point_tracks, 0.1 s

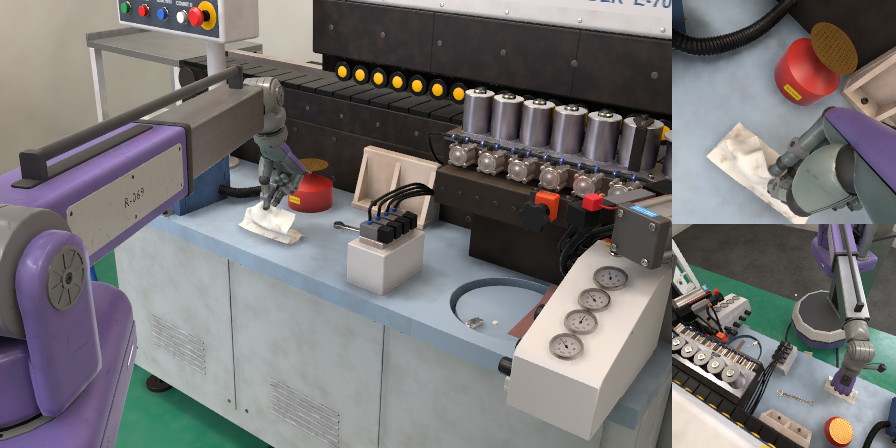R -134 -42 1463, -23 97 12, 55 3 83, 0, tips 15 41 123, 23 51 120, 6 50 124, -8 29 64, -17 31 57. Camera 669, 2 -91 -41
0: (281.9, 143.5, 1.449)
1: (265.4, 201.6, 1.455)
2: (271.7, 202.2, 1.471)
3: (0.015, 0.041, 0.123)
4: (0.023, 0.051, 0.120)
5: (0.006, 0.050, 0.124)
6: (-0.008, 0.029, 0.064)
7: (-0.017, 0.031, 0.057)

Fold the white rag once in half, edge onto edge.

0: (284.2, 143.1, 1.454)
1: (268.5, 201.1, 1.462)
2: (274.7, 201.4, 1.479)
3: (0.017, 0.063, 0.113)
4: (0.022, 0.044, 0.117)
5: (0.005, 0.038, 0.118)
6: (-0.008, 0.029, 0.063)
7: (-0.016, 0.031, 0.058)
